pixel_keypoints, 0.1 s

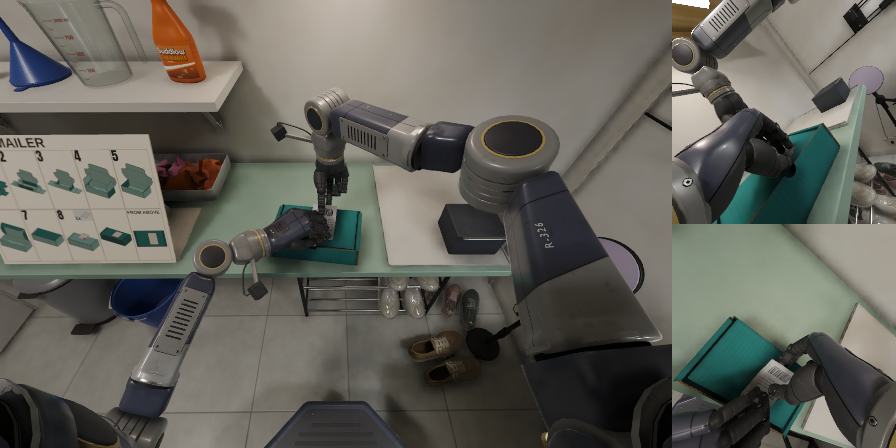R -29 -41 653, -4 96 29, 8 -29 95, 29, tips 18 24 126, 24 61 126, 7 75 129, -10 40 66, -21 39 59. L -32 32 618, 58 20 79, -61 74 26, 2, tips 14 -39 123, 21 -56 126, 4 -56 125, -13 -61 123, -28 -58 109. Base. Head 0 49. Camera 560, 0 -66 -75

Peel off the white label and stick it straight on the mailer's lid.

R489393482486471498488466485t497508498i500500499m500491498r500500500l500500499 L449508510480533514492511504t502527504i500500500m500500500r501504499l500500500 B500500500
